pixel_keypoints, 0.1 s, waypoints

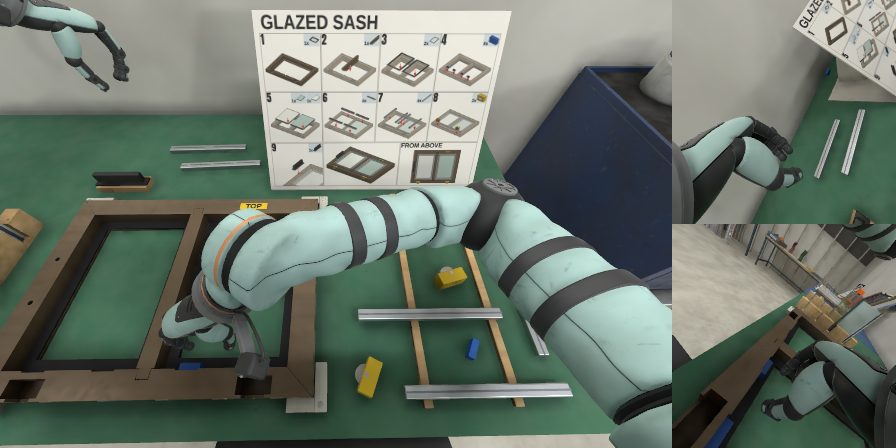R -172 161 360, -2 69 72, -100 0 -3, 25, tips 12 13 105, 13 65 105, 6 37 62. L -360 -233 431, 0 57 82, -41 75 -52, 20, tips 13 -23 105, 18 -56 105, 4 -55 106. Base. Camera 431, 1 -56 -83

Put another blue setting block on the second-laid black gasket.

R334614500t500500500i500500500m500500499 L247126594289262574311245575t500500500i500499500m500499500 B501500500
